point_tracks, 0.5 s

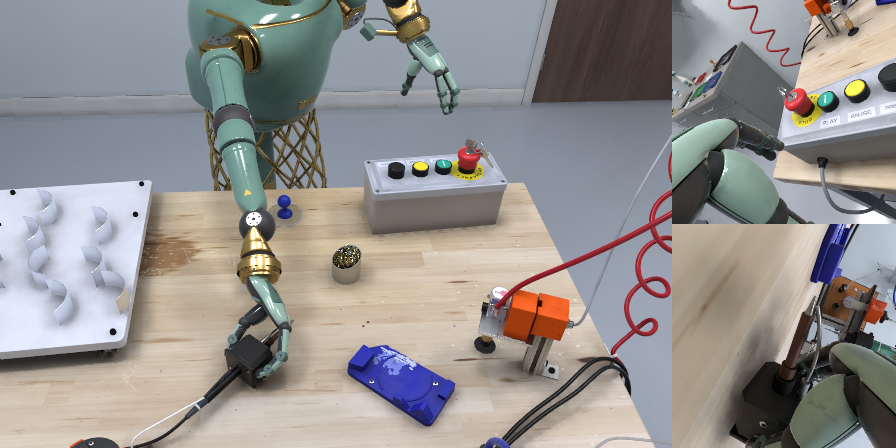R -125 193 827, -50 84 -22, 82 38 -42, 49, tips 13 8 104, 18 70 105, 4 70 105. L 169 -234 1102, -1 75 66, -75 -44 50, 81, tips 13 10 103, 18 -89 104, 3 -89 105. Camera 1575, 1 -75 -66
0: (290.5, 285.9, 0.853)
1: (228.8, 347.7, 0.841)
2: (265.9, 370.9, 0.812)
3: (0.013, 0.008, 0.104)
4: (0.018, 0.070, 0.105)
5: (0.004, 0.070, 0.105)
10: (432.3, 37.6, 1.023)
11: (403.3, 90.0, 1.127)
12: (447.2, 108.0, 1.077)
13: (0.013, 0.010, 0.103)
14: (0.018, -0.089, 0.104)
15: (0.003, -0.089, 0.105)

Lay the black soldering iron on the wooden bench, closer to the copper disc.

0: (290.5, 286.0, 0.853)
1: (233.9, 351.1, 0.837)
2: (260.3, 367.6, 0.817)
3: (0.015, 0.043, 0.095)
4: (0.017, 0.045, 0.101)
5: (0.004, 0.056, 0.102)
10: (432.3, 37.6, 1.022)
11: (403.2, 90.0, 1.126)
12: (447.2, 108.0, 1.077)
